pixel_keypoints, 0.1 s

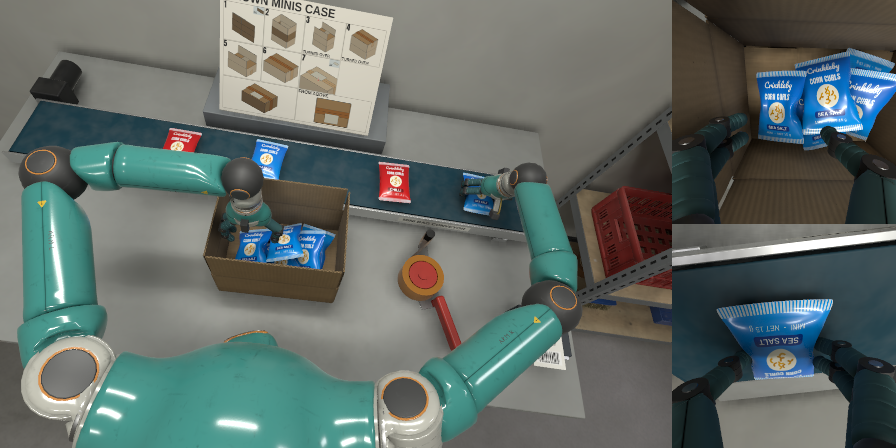R 398 -85 1091, -9 5 99, -98 -21 -7, 69, tips 0 -46 146, 12 40 146, -12 40 147. L -189 26 897, -11 45 89, 99 14 5, 80, tips 0 50 146, 12 -48 147, -12 -48 147. Base. Camera 1745, 11 -46 -88

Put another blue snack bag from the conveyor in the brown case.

R668435474659450477632441477t500498500i500499500m500499500 L410454433439502442390492441t500501500i500499500m500499500 B500500500
